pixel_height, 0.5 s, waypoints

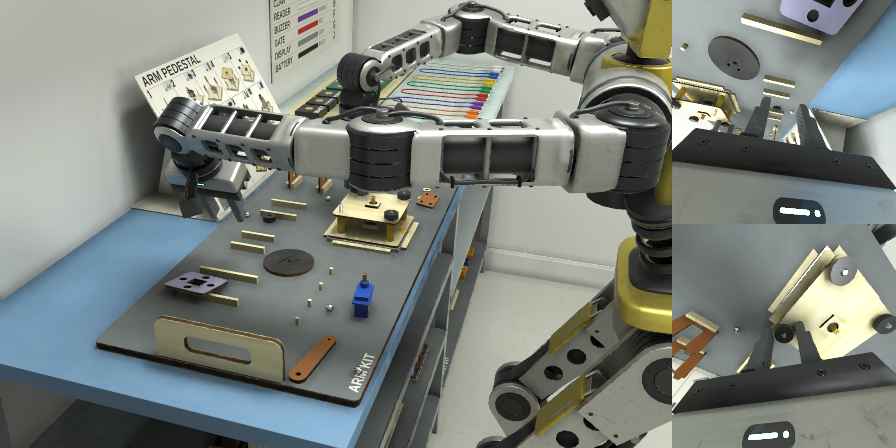R 43 510 1199, 0 100 0, 55 0 -83, 31. L -170 481 1021, 17 85 50, -95 0 32, 37. Base. Camera 588, 0 44 90, 100 -1 0

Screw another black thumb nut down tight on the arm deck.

R356184078500531500483 L226210107 B500500500
